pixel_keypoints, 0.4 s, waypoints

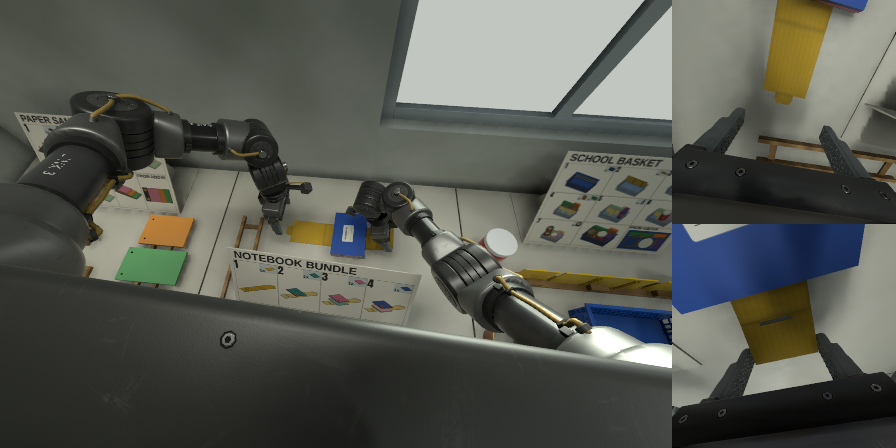R 165 38 865, 38 48 79, 14 -88 46, 79. L -160 -24 830, 0 47 88, -13 88 -46, 96. Base. Head 9 62. Camera 823, 0 -47 -88

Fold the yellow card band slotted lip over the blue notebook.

R532486502548533493549495489 L438453500442512500450462500 B500500500 E500499
